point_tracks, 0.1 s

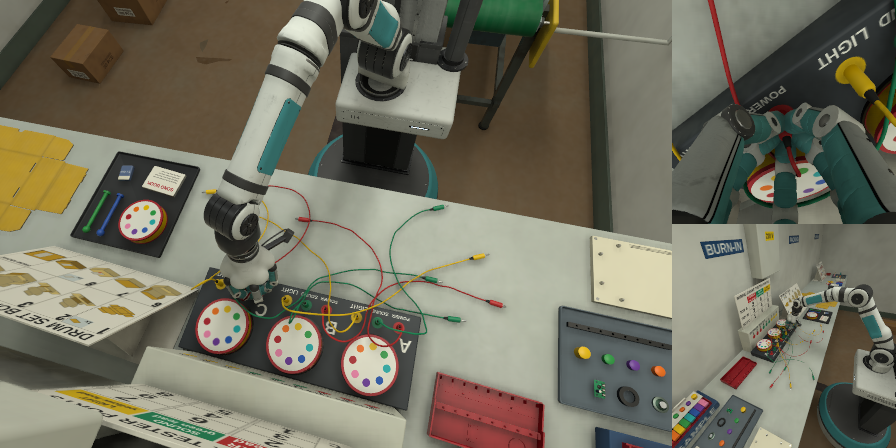R -177 146 770, -2 64 77, -25 74 -62, 6, tips 0 -10 146, 10 -3 146, 7 9 147, -5 10 147, -10 -2 147. Base. Camera 819, -6 -39 -92
0: (245.3, 258.5, 0.677)
1: (257.2, 284.0, 0.778)
2: (252.6, 294.1, 0.761)
3: (0.000, -0.010, 0.146)
4: (0.010, -0.003, 0.146)
5: (0.007, 0.009, 0.147)
6: (-0.005, 0.010, 0.147)
7: (-0.010, -0.002, 0.147)
base: (0.000, 0.000, 0.000)

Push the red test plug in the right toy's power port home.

0: (245.8, 259.8, 0.680)
1: (257.3, 285.9, 0.779)
2: (253.8, 293.7, 0.766)
3: (0.000, -0.019, 0.145)
4: (0.016, -0.005, 0.144)
5: (0.010, 0.013, 0.143)
6: (-0.009, 0.013, 0.143)
7: (-0.016, -0.005, 0.144)
